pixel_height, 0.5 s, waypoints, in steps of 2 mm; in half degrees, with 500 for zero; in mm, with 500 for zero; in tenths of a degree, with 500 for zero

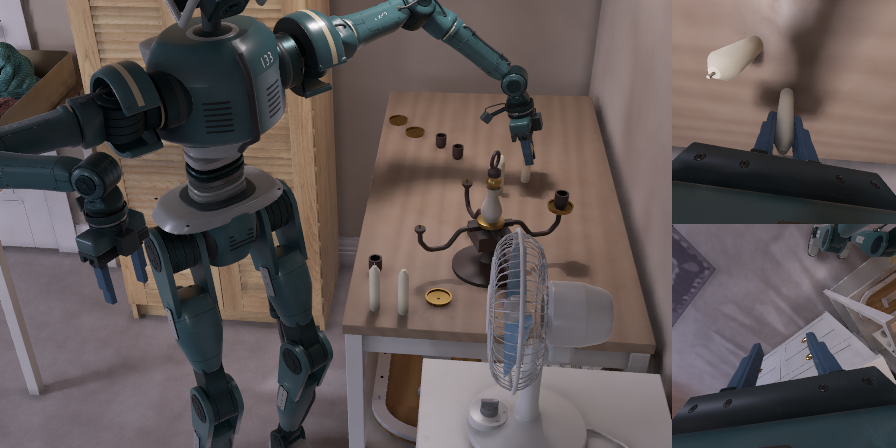R -384 858 1154, 7 100 -6, 58 1 81, 60. L 451 1038 1887, 24 97 -8, 31 0 95, 21. Base. Camera 1940, -2 54 84, 100 3 0

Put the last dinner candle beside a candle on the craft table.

R125285541 L528161445500500500497 B500500500
